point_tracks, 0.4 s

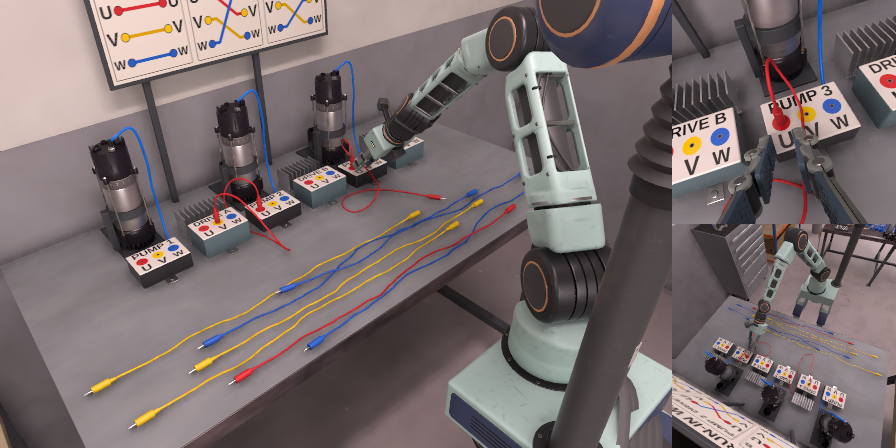R 73 -162 1355, -34 26 90, 82 -39 42, 22. Base. Camera 715, -4 -82 -56
0: (382.4, 142.6, 1.246)
1: (356.5, 163.8, 1.346)
2: (369.4, 158.4, 1.364)
base: (0.000, 0.000, 0.000)

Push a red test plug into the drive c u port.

0: (383.1, 122.7, 1.213)
1: (366.1, 159.2, 1.303)
2: (377.7, 150.6, 1.324)
